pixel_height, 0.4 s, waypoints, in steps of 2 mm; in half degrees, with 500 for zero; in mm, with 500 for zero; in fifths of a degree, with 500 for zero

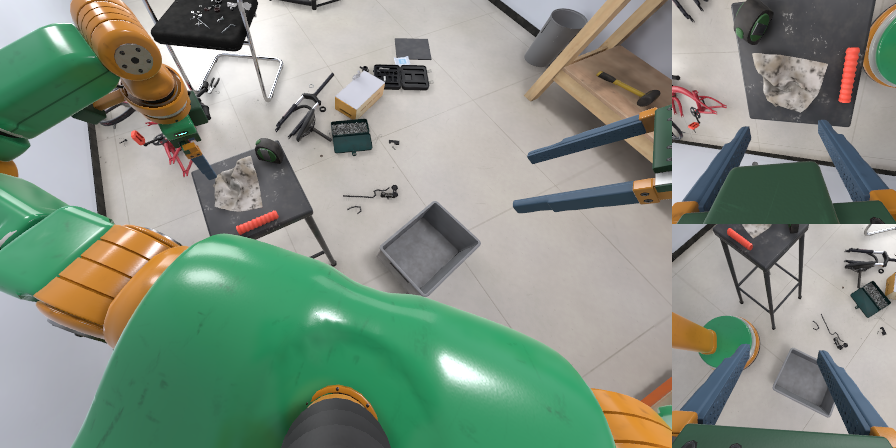R 267 260 165, -44 87 24, 49 1 87, 80. L -266 360 286, -23 96 15, 47 25 -85, 80. Head 19 69. Camera 1204, 0 93 36, 100 0 0

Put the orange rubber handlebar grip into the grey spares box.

R532179471500500500500 L160166423499499509500
